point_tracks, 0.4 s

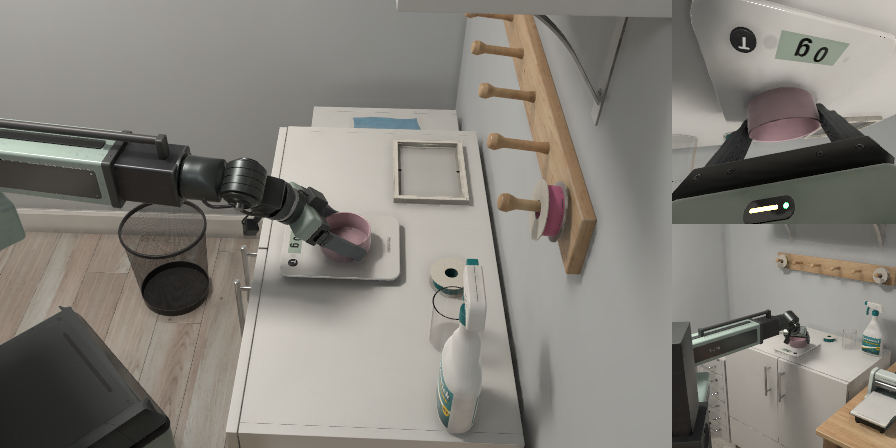R 20 21 1380, 66 34 67, -38 -62 69, 94. Camera 992, 0 -74 -68
0: (301.0, 211.7, 1.300)
1: (357.9, 254.1, 1.341)
2: (334.2, 215.4, 1.419)

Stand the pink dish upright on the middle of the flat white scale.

0: (301.0, 211.7, 1.300)
1: (359.8, 257.0, 1.336)
2: (332.7, 212.9, 1.425)
